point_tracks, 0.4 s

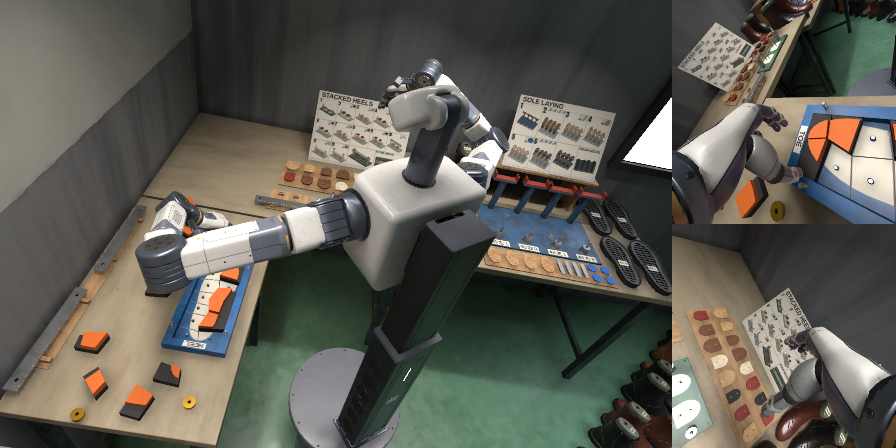R 196 -397 1482, -16 72 68, -50 -65 57, 96, tips 15 -12 123, 21 106 124, 4 106 125, -13 107 122, -28 104 102. L -367 62 1293, -11 70 71, -78 39 -50, 71, tips 15 -4 124, 24 -90 126, 6 -89 125, -10 -40 66, -22 -39 60. Camera 1066, 16 -72 -68
0: (398.4, 81.0, 1.400)
1: (398.9, 121.0, 1.449)
2: (380.5, 104.8, 1.515)
3: (0.015, -0.012, 0.123)
4: (0.021, 0.106, 0.124)
5: (0.004, 0.106, 0.125)
6: (-0.013, 0.107, 0.122)
7: (-0.028, 0.104, 0.102)
10: (214.3, 215.7, 1.208)
11: (204.6, 248.9, 1.271)
12: (231.2, 237.0, 1.316)
13: (0.015, -0.004, 0.124)
14: (0.024, -0.090, 0.126)
15: (0.006, -0.089, 0.125)
16: (-0.010, -0.040, 0.066)
17: (-0.022, -0.039, 0.060)

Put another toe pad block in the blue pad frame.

0: (398.4, 81.0, 1.401)
1: (398.9, 121.0, 1.449)
2: (380.4, 104.8, 1.515)
10: (210.7, 210.2, 1.222)
11: (203.4, 245.0, 1.281)
12: (224.3, 228.5, 1.337)
13: (0.015, -0.003, 0.124)
15: (0.006, -0.090, 0.126)
17: (-0.021, -0.039, 0.060)
